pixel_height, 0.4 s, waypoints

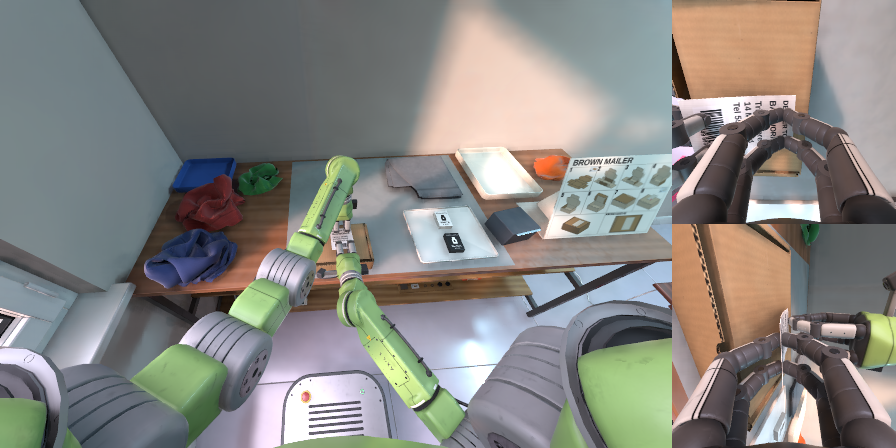R 25 638 404, -9 39 91, -4 -92 39, 0, tips 18 -8 145, 18 3 144, -18 3 144, -18 -7 144. L 16 650 489, 0 100 0, -10 0 99, 0, tips 18 4 146, 18 -6 146, -18 -4 146, -18 6 146. Base. Head -4 52. Camera 742, 0 79 61, 100 0 0

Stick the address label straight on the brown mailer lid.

R343246104t500518490i500475484m500474483r500526484 L340229082500500500500t500480488i500530481m500530480r500470481 B500501500 E500500
